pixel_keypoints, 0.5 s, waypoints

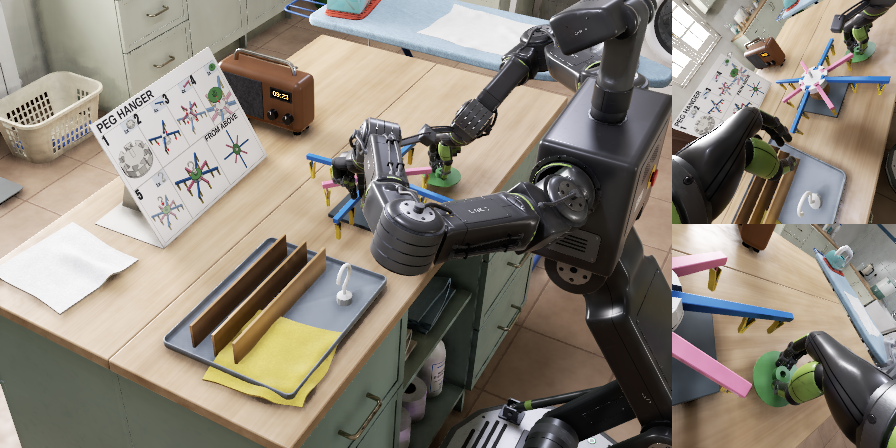R 246 -126 2034, 0 80 60, -30 -57 76, 20, tips 15 29 124, 23 63 126, 6 65 125, -10 42 56, -22 41 51. L 50 -51 1672, -1 80 60, 34 57 -75, 22, tips 15 -28 125, 24 -65 126, 6 -66 125, -10 -40 66, -21 -39 59. Base. Camera 1162, 0 -80 -60

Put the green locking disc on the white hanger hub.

R611291464609365468605357463t500515496i499492498m500492497r499501499l500500500 L526380500528467501521451499t500500500i500500500m500500500r500500500l500500500 B500500500
